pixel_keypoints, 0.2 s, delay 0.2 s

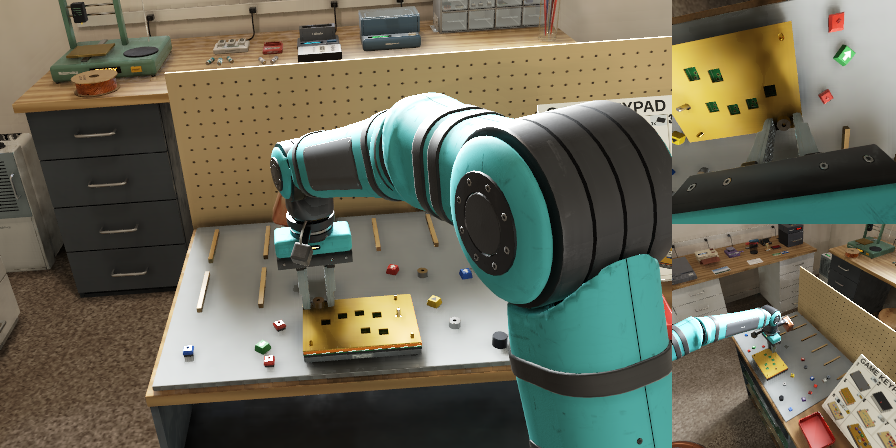R -28 116 1084, 6 87 49, -99 11 -6, 26. Base. Camera 1412, -6 -87 -49

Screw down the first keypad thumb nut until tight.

R476509501489597515475620486 B500500500
